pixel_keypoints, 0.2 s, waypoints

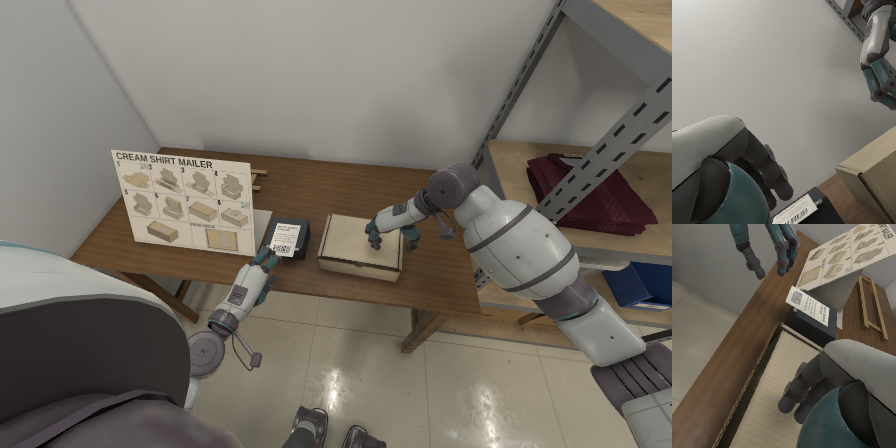R 159 58 738, 15 61 78, -95 -11 28, 66, tips 21 15 153, 30 101 154, 6 101 155. L -169 125 714, 22 -15 96, -23 95 20, 36, tips 21 -30 153, 29 -87 155, 6 -86 154. Base. Camera 755, 0 -59 -80

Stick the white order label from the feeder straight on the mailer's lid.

R556490501569533502541526499t500500500i500500500m500500500 L421594527438577523439553524t500500500i500500500m500500500
